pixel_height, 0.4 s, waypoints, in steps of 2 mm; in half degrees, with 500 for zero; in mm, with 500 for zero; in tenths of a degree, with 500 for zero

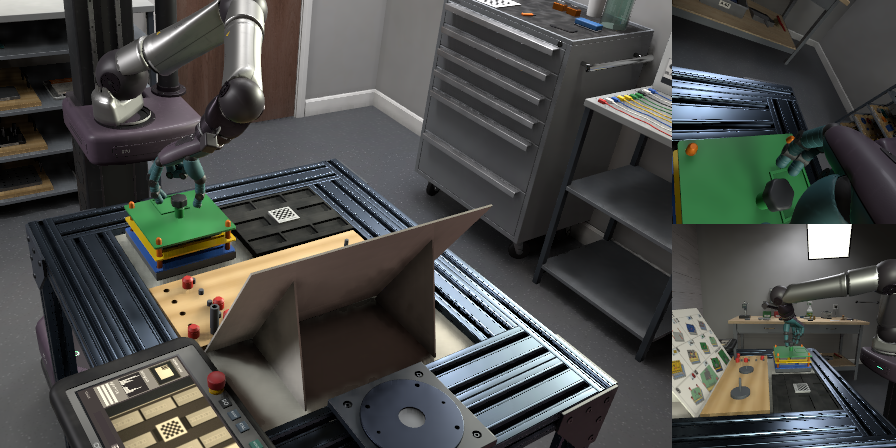R -231 682 1126, 0 100 0, -99 0 15, 54, tips 15 12 125, 24 82 125, 6 82 125, -10 40 65, -22 39 60. Base. Camera 1643, 5 53 84, 100 -9 0

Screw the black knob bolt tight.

R178197481499414501499t500500500i500501500m500501500r500500500l500500500 B500500500
